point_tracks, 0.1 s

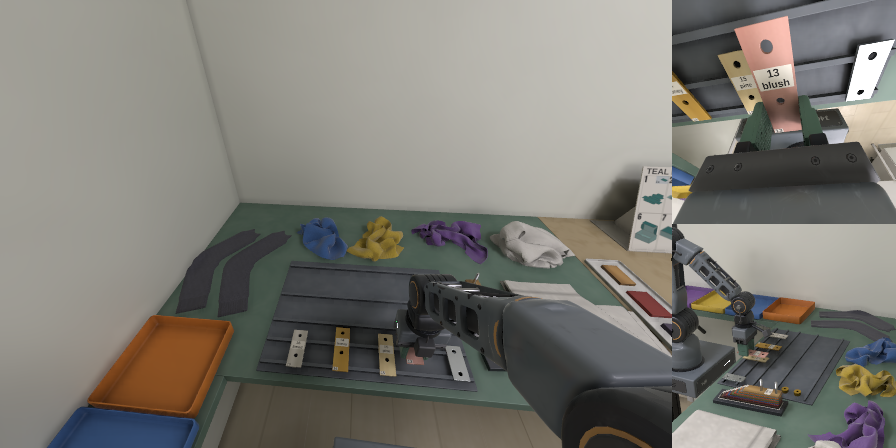R 172 275 557, 0 80 60, 100 4 -6, 35. Base. Camera 628, 0 -80 -60
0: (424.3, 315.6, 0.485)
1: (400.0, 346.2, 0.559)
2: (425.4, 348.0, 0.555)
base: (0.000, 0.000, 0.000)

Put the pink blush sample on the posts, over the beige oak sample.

0: (435.7, 299.1, 0.471)
1: (411.1, 333.4, 0.543)
2: (433.8, 334.7, 0.541)
